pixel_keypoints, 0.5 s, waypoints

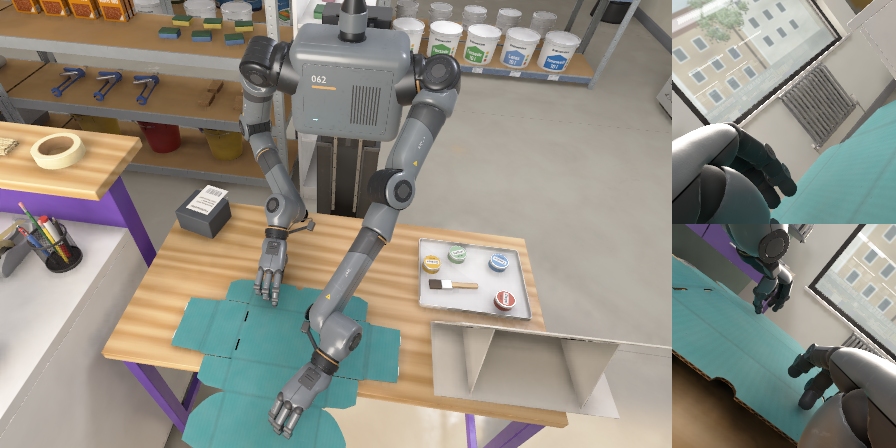R -163 176 1110, -8 87 49, -13 48 -87, 70, tips 18 18 108, 30 117 114, 6 92 115, -16 82 109. L -111 422 880, -31 87 38, 51 -19 84, 29, tips 17 -25 123, 26 -70 125, 6 -70 124, -15 -70 121. Base. Camera 1752, 3 -68 -73

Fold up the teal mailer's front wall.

R441539500445577505435612495t500500500i501508497m500518500r498517501 L464727500456775504442797497t499501500i500500500r500500500 B500500500
